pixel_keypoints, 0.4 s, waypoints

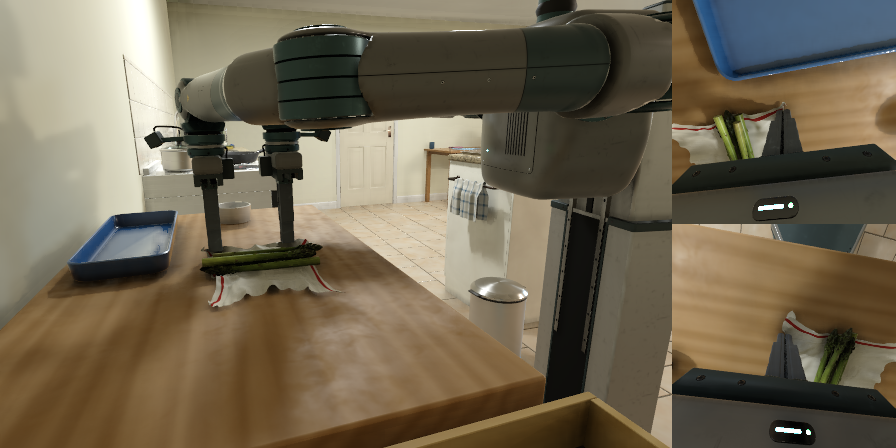R -97 23 789, 2 97 25, 30 23 -93, 2. L -227 38 748, 2 97 24, -30 -23 93, 2. Base. Camera 235, -2 -97 -24

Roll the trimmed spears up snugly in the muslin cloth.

R448402472451494470453497477 L372409474378505471378508477 B500500500
